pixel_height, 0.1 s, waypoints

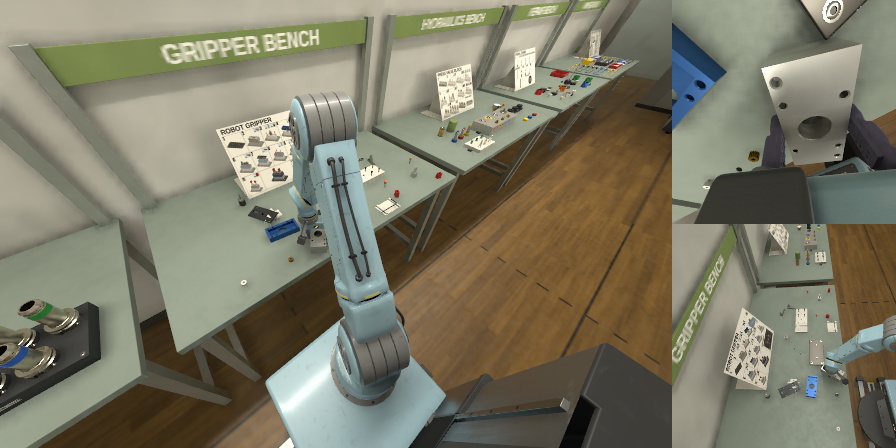R -93 631 533, 0 100 0, 100 0 7, 56. Base. Camera 662, 0 73 68, 100 0 0

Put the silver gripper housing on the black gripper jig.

R309232046500500500490
